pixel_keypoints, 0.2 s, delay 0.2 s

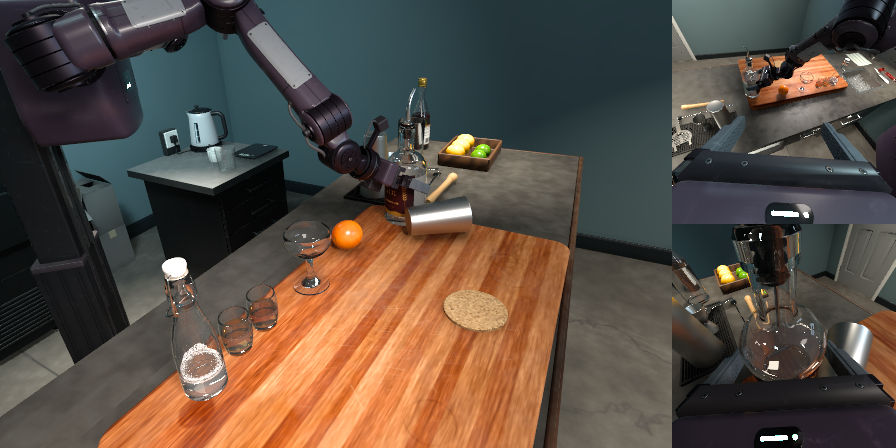R 158 -99 934, 73 18 66, 57 36 -74, 110. L -218 -471 1012, 46 82 -35, -82 24 -52, 110. Camera 495, -4 -88 -47

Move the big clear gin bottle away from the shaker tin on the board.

R532412500553424489584444513 L394169500386214500435215500
